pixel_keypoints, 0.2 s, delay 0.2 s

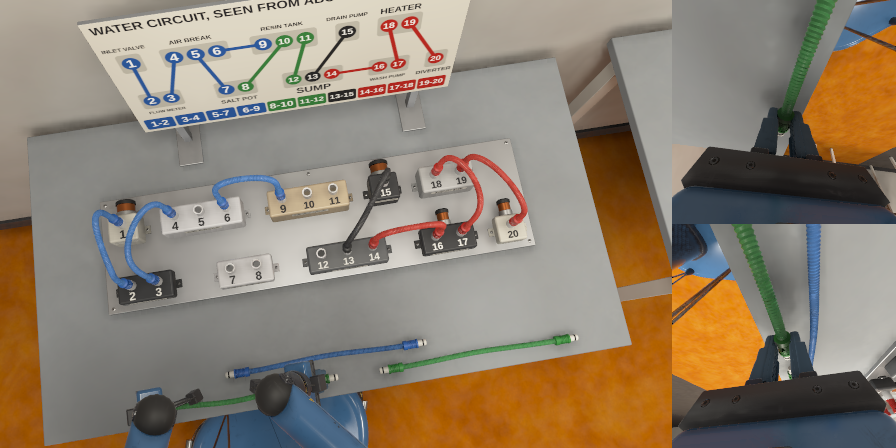R -37 345 1266, 33 14 93, -18 -96 21, 20. L -409 409 1251, -35 26 90, 17 96 -21, 20. Base. Camera 1361, 0 -21 -98

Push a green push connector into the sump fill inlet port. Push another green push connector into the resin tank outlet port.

R466742480482739486481726483 L307784479311787486310773482 B500500500
